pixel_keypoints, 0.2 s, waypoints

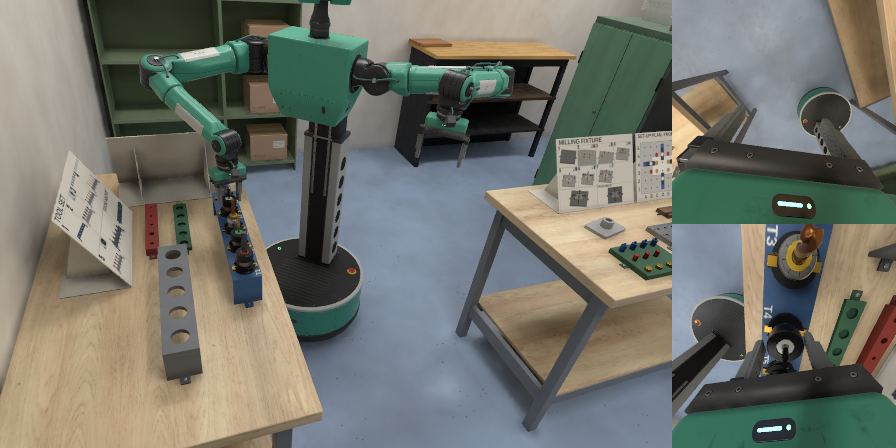R -361 -83 1519, -8 83 56, -80 28 -53, 57. L 295 -191 1290, -9 82 56, -93 -27 25, 110. Base. Camera 960, 9 -83 -56

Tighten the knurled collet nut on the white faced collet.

R391415500399460493388464506 L610341500579392500623408500 B500500500
